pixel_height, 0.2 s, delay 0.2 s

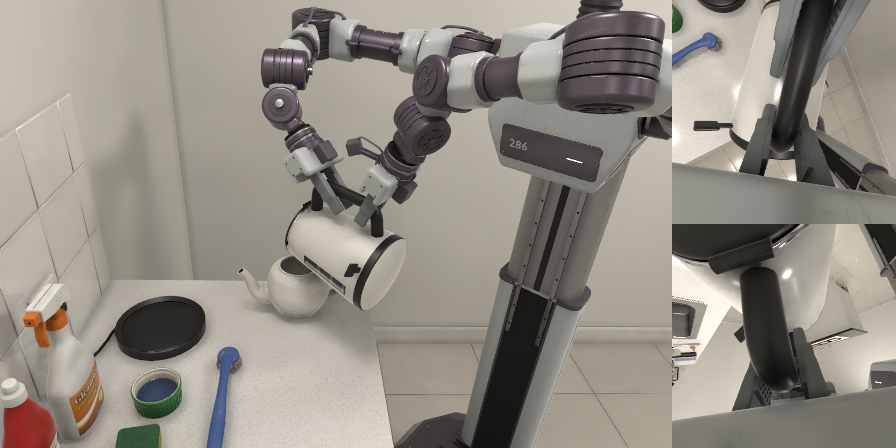R 39 446 838, 56 70 -44, 61 1 79, 24. L 72 453 816, -32 91 26, 60 -2 80, 23. Camera 740, 2 49 87, 100 -5 0

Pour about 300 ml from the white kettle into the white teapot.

R344208296499500499476 L363217292499500499477
